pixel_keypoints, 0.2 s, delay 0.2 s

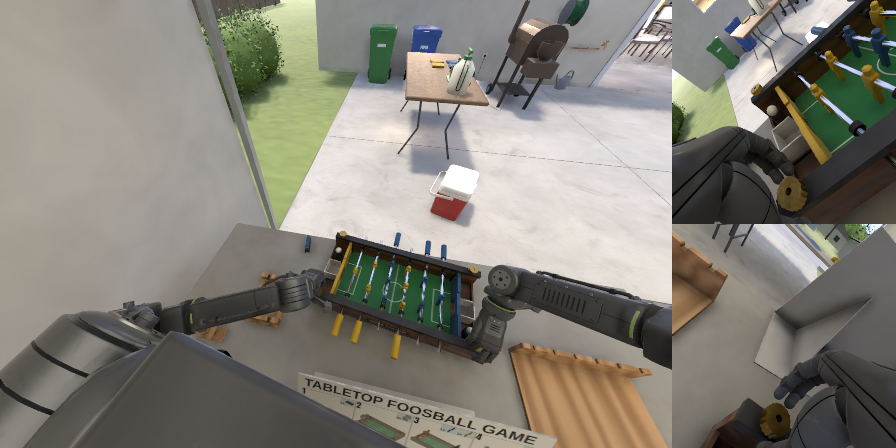R 368 316 580, -1 66 75, -43 67 -60, 38, tips 12 14 104, 20 64 106, 5 64 105, -8 34 55, -18 33 50. L -56 204 682, 0 67 74, -27 71 -65, 38, tips 12 -14 105, 20 -64 105, 6 -65 106, -8 -33 55, -18 -33 50. Base. Camera 747, 0 -66 -75

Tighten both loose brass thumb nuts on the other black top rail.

R666659502638665499642696503t500500500i500500500m500500500r500500500l500500500 L480568497482608504484586496t500500500i500500500m500499500r500500500l500500499 B500500500
